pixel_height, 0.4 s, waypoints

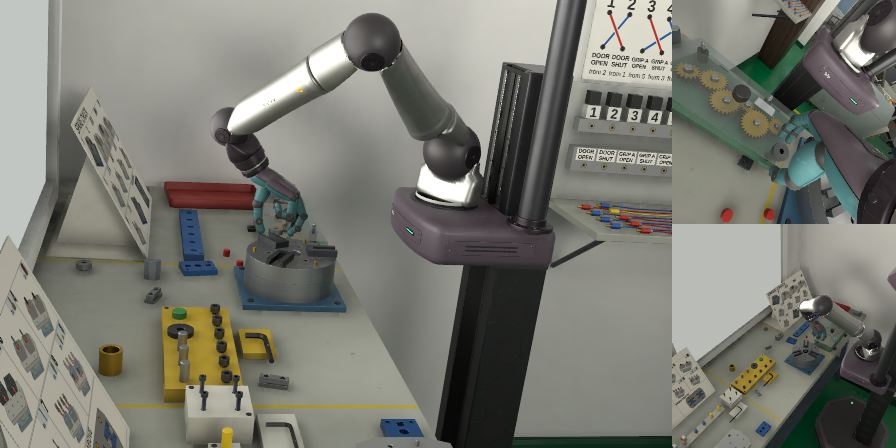R -60 560 1725, 0 100 -1, 97 0 23, 44, tips 15 17 124, 24 76 125, 7 77 125, -10 40 66, -22 39 60. Base. Camera 631, 3 30 95, 99 -11 0

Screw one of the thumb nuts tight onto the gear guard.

R275227070501481500501t500500500i500500500r500500499l500500500 B499500500
